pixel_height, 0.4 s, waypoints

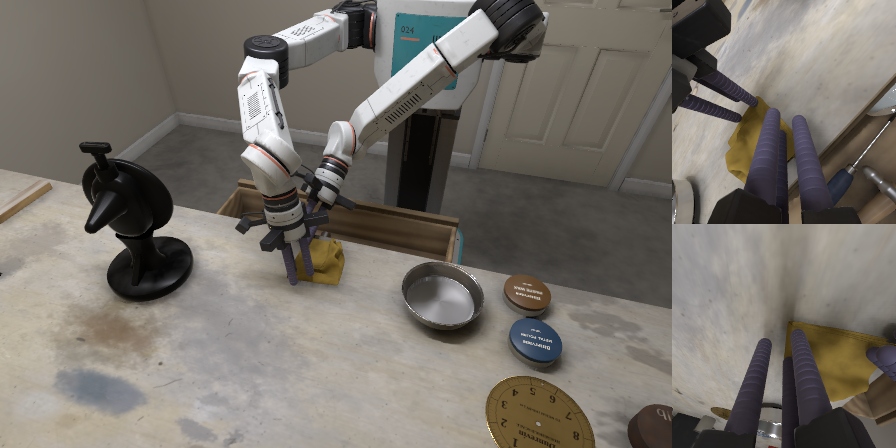R -84 612 546, 13 97 -20, -60 24 76, 29. L -87 609 649, -44 58 -68, -57 41 71, 19. Camera 790, -1 66 75, 100 1 0

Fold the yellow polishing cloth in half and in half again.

R297270187500500500500 L299233188500500500521
